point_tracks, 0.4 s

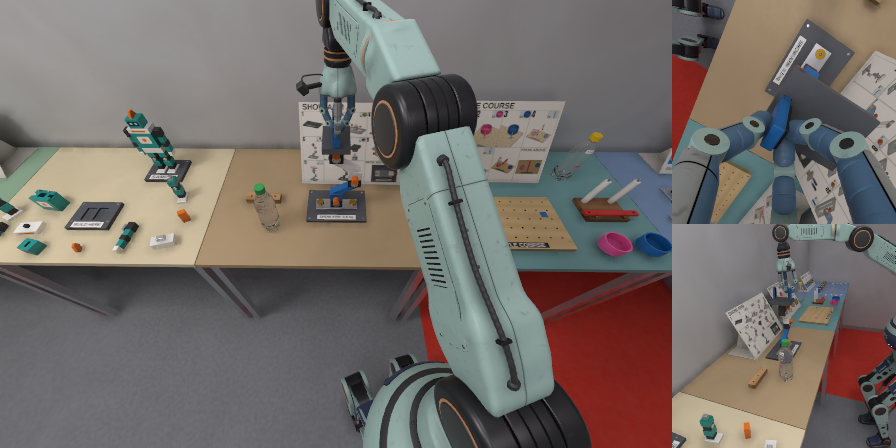R 3 -251 682, 0 67 75, -1 -75 67, 7, tips 0 -19 151, 6 4 146, -7 4 146. Base. Camera 780, 0 -58 -82
0: (336.6, 77.0, 0.593)
1: (336.3, 129.4, 0.673)
2: (336.2, 124.2, 0.691)
3: (0.000, -0.019, 0.151)
4: (0.006, 0.004, 0.146)
5: (-0.007, 0.004, 0.146)
base: (0.000, 0.000, 0.000)

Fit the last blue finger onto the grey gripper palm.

0: (336.6, 77.1, 0.593)
1: (336.3, 130.3, 0.671)
2: (336.2, 123.6, 0.694)
3: (0.000, -0.025, 0.151)
4: (0.011, 0.006, 0.147)
5: (-0.011, 0.006, 0.146)
